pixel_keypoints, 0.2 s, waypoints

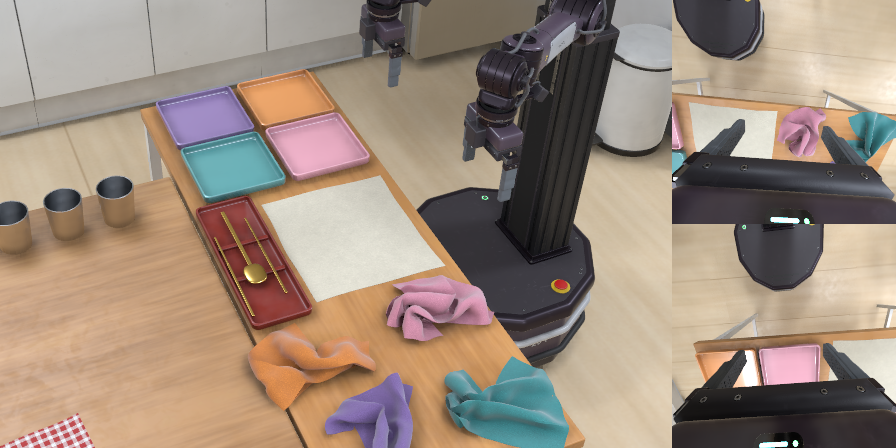R 92 -329 2119, -2 75 67, 41 61 -67, 110. L 263 -88 1780, -2 75 67, 41 61 -67, 110. Base. Camera 1339, 3 -74 -67

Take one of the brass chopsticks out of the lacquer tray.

R545189499529242499557289499 L656344499666460499630395499 B521528500
